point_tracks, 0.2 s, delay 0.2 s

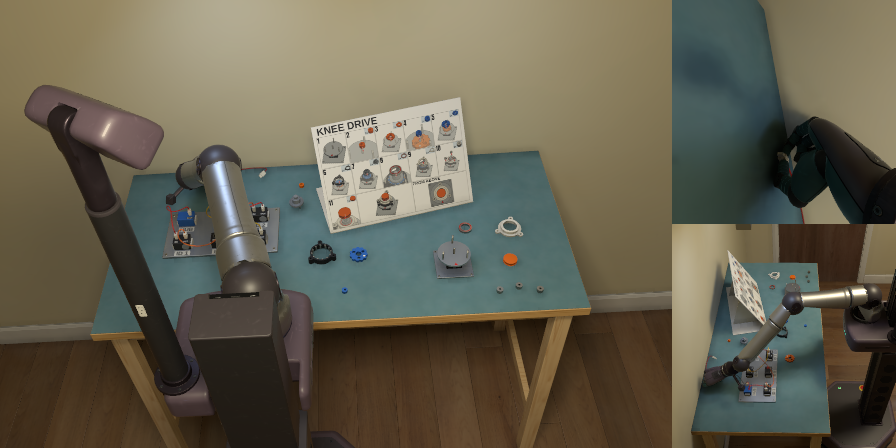R -375 -138 2141, 47 28 84, -55 -65 53, 0, tips 17 35 105, 19 54 108, 7 44 67, -9 40 59, -21 39 54. Base. Camera 1429, -7 -69 -72
0: (187.7, 164.4, 2.041)
1: (214.6, 180.0, 2.136)
2: (211.6, 176.0, 2.147)
3: (0.017, 0.035, 0.105)
4: (0.019, 0.054, 0.108)
5: (0.007, 0.044, 0.067)
6: (-0.009, 0.040, 0.059)
7: (-0.021, 0.039, 0.054)
base: (0.000, 0.000, 0.000)

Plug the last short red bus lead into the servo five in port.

0: (187.2, 162.6, 2.034)
1: (214.2, 178.4, 2.129)
2: (211.2, 174.3, 2.139)
3: (0.018, 0.039, 0.104)
4: (0.020, 0.048, 0.106)
5: (0.007, 0.044, 0.064)
6: (-0.010, 0.041, 0.057)
7: (-0.021, 0.040, 0.051)
